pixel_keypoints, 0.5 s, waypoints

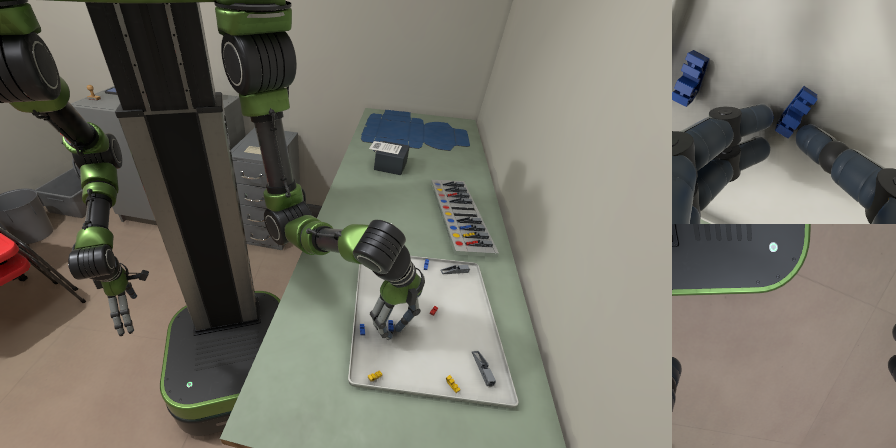R -594 250 984, 4 86 51, 34 47 -82, 126, tips 0 -75 146, 12 74 147, -12 74 147. L 124 226 746, -8 87 49, 92 -12 37, 15, tips 0 16 145, 12 -15 146, -12 -16 146. Base. Camera 1476, 3 -79 -62

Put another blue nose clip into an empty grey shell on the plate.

R279579500t500500500i500500500m500500500 L565590501560651499551656504t500496500i500506500m500506500 B500500500
